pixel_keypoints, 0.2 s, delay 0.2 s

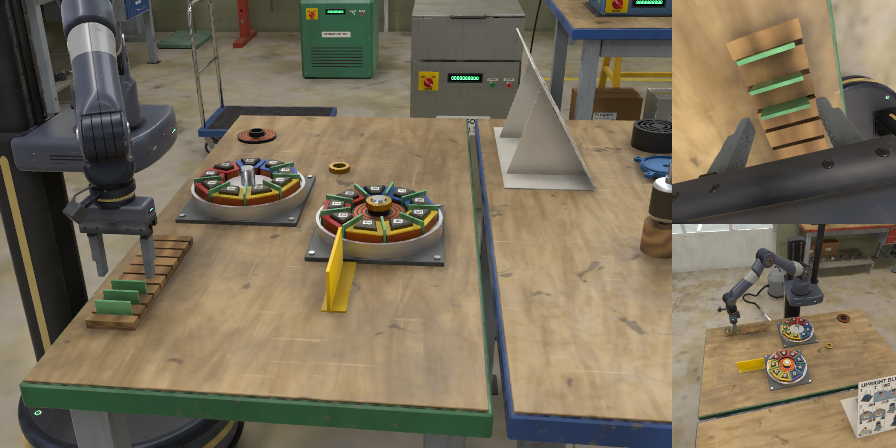R -342 73 1212, 2 91 42, -99 -4 13, 70. Base. Camera 641, -3 -90 -43

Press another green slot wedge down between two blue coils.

R282482508318584508267579508 B500500500
